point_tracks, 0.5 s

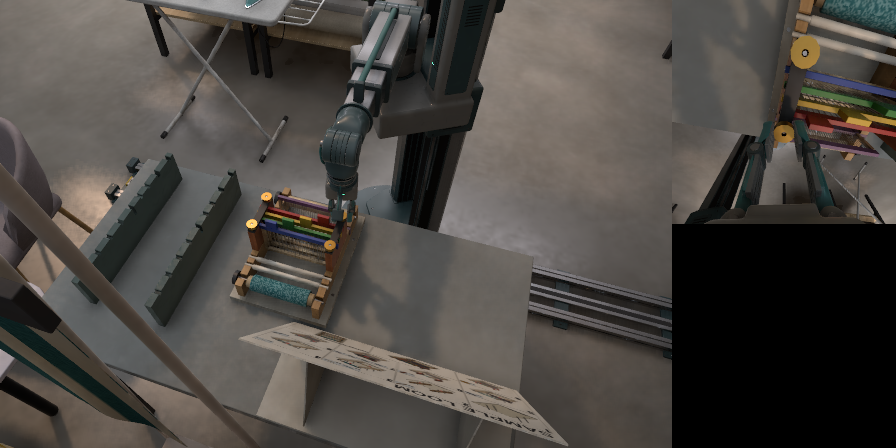R 14 -23 1168, 1 59 81, -100 -5 4, 24. Base. Camera 1109, -1 -59 -81
0: (341.0, 181.2, 1.071)
1: (349.8, 214.0, 1.167)
2: (331.8, 213.2, 1.169)
base: (0.000, 0.000, 0.000)

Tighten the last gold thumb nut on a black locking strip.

0: (341.1, 181.1, 1.071)
1: (351.5, 209.1, 1.176)
2: (330.0, 218.0, 1.160)
